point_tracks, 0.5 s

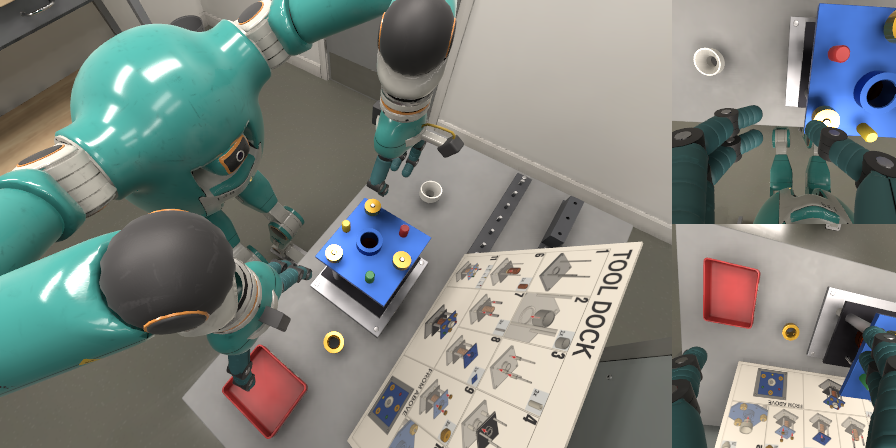R -80 127 400, 8 42 90, 38 -85 36, 126, tips 0 -76 145, 12 74 147, -12 74 147. L 94 -77 510, 6 46 88, -61 72 -33, 36, tips 0 27 145, 12 -26 147, -12 -26 146. Base. Camera 634, -6 -47 -88
0: (240.1, 303.3, 0.291)
1: (246.5, 379.0, 0.373)
2: (297.3, 269.7, 0.426)
3: (0.000, -0.076, 0.145)
4: (0.012, 0.074, 0.147)
5: (-0.012, 0.074, 0.147)
10: (400.4, 121.7, 0.404)
11: (382.0, 187.7, 0.501)
12: (400.6, 165.3, 0.519)
13: (0.000, 0.027, 0.145)
14: (0.012, -0.026, 0.147)
15: (-0.012, -0.026, 0.146)
base: (0.000, 0.000, 0.000)

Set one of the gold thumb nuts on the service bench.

0: (221.8, 350.1, 0.273)
1: (212.4, 410.0, 0.357)
2: (302.5, 314.8, 0.400)
10: (376.3, 150.6, 0.408)
11: (362.4, 210.8, 0.504)
12: (381.7, 187.6, 0.523)
13: (0.000, 0.027, 0.146)
15: (-0.012, -0.026, 0.147)
